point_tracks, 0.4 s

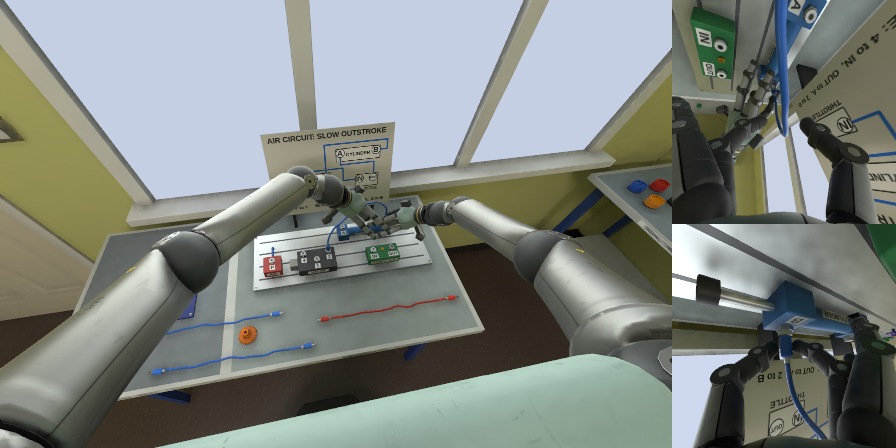R 185 -24 994, -57 3 82, -67 56 -49, 14, tips 0 -15 144, 23 80 144, 0 17 146, -23 80 144. L 83 -54 855, 44 11 89, -51 -78 36, 37, tips 0 28 145, 23 -102 130, 0 -27 146, -23 -102 130. Base. Camera 846, 0 -62 -79
0: (411.6, 214.7, 0.895)
1: (388.0, 213.9, 1.002)
2: (382.6, 219.0, 0.985)
3: (0.000, -0.015, 0.144)
4: (0.023, 0.080, 0.144)
5: (0.000, 0.017, 0.146)
6: (-0.023, 0.080, 0.144)
10: (345.8, 198.7, 0.749)
11: (356.5, 199.2, 0.865)
12: (366.3, 213.0, 0.845)
13: (0.000, 0.028, 0.145)
14: (0.023, -0.102, 0.130)
15: (0.000, -0.027, 0.146)
16: (-0.023, -0.102, 0.130)
base: (0.000, 0.000, 0.000)

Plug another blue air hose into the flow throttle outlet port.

0: (423.3, 216.0, 0.863)
1: (398.6, 214.0, 0.973)
2: (391.0, 221.7, 0.948)
3: (0.000, -0.024, 0.144)
4: (0.023, 0.101, 0.130)
5: (0.000, 0.023, 0.146)
6: (-0.023, 0.100, 0.132)
10: (344.5, 197.2, 0.737)
11: (355.3, 197.7, 0.854)
12: (365.6, 212.2, 0.833)
13: (0.000, 0.029, 0.145)
15: (0.000, -0.028, 0.146)
16: (-0.023, -0.103, 0.129)
